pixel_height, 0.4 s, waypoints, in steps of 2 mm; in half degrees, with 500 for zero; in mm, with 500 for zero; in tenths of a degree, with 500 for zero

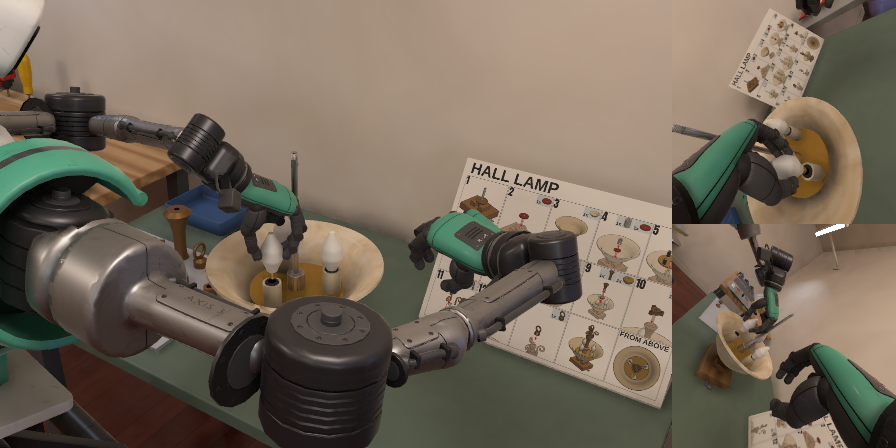R 138 513 826, -10 81 57, -62 -50 60, 28, tips 15 25 124, 24 68 125, 6 69 125, -10 40 66, -21 39 60. L -88 565 966, -6 98 16, -93 1 -36, 28, tips 15 -23 124, 24 -65 125, 6 -66 125, -10 -42 56, -22 -42 51. Base. Camera 1504, 1 47 88, 100 -1 0

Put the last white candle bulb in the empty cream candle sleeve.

R435270496500500500501t500500500i500500500m500500500r500500500l500500500 L271250468496500500485t501487497i499507498m500506498r500501500l500500500 B500500500
